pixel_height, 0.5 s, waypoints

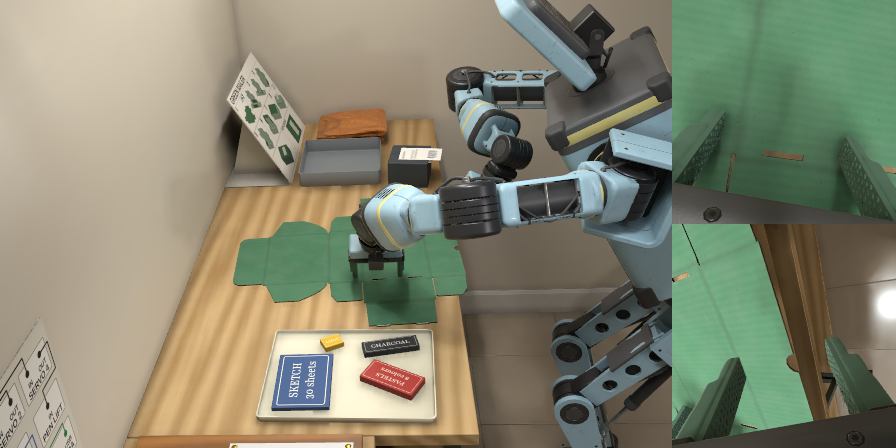R 248 919 1568, -47 88 3, 88 47 -5, 64. L 30 952 1438, 2 90 44, 100 0 -5, 90. Base. Camera 970, -3 50 87, 100 7 0

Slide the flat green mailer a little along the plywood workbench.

R465223051 L380275006499501498501 B500500500
